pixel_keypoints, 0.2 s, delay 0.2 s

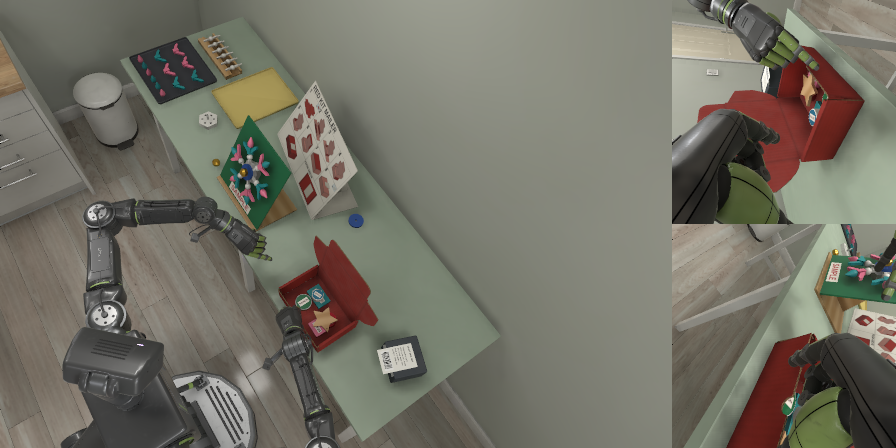R -135 319 1542, 24 24 94, -57 -75 33, 72, tips 15 -13 123, 15 105 124, 6 43 74, -10 40 66, -21 39 59. L -243 68 1554, 52 10 85, -52 -75 41, 71, tips 15 12 123, 15 -104 124, 6 -43 74, -10 -40 66, -21 -39 60. Base. Camera 2444, 10 -47 -88

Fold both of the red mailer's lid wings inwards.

R451665469474679471460646470t500501500i500500500m500500500r500500500l500500500 L405520507424505506438541503t500500500i501498500m500499500r500500500l500500499 B500500500
